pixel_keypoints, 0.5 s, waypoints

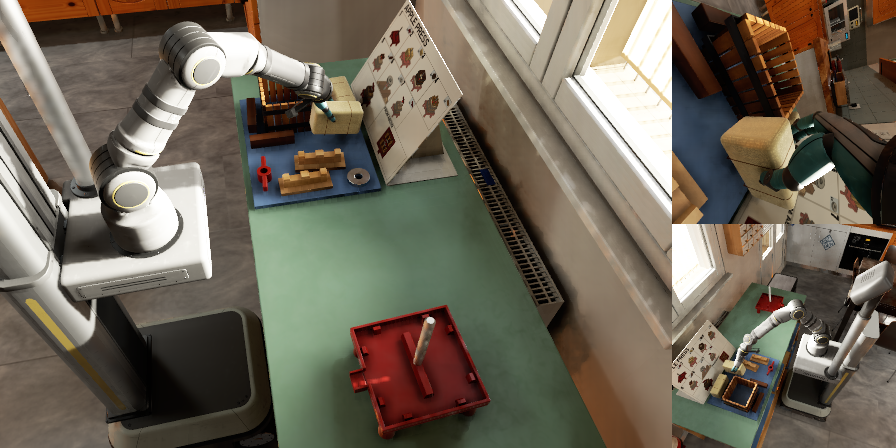R -15 -289 1345, 40 51 76, -20 -76 61, 47, tips 14 10 104, 18 70 105, 4 70 106. Base. Camera 987, 1 -63 -78

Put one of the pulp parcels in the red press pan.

R472277494495337497491318491t500528494i499483497m500488497 B500500500
